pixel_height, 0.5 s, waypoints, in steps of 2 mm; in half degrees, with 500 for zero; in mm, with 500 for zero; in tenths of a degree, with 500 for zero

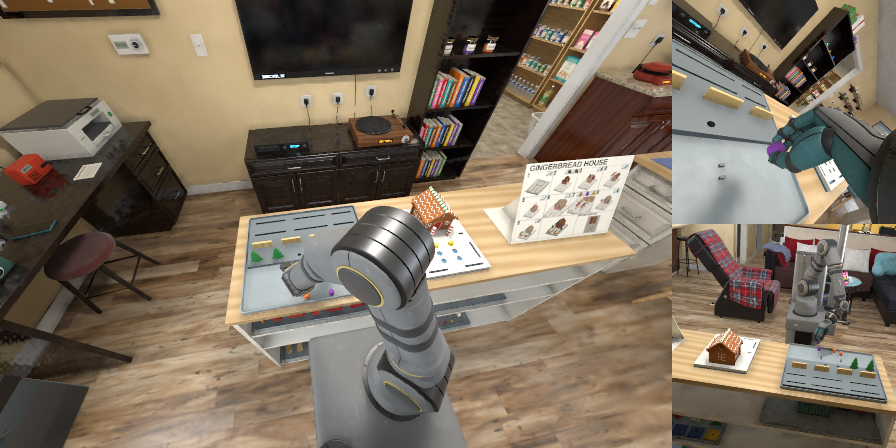R -14 614 383, 15 95 27, 50 -31 81, 9, tips 13 29 104, 21 51 106, 5 50 105. Base. Camera 1555, 0 76 65, 100 0 0

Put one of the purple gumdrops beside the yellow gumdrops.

R387248471509578494491t502513496i498491497m500496498 B500500500
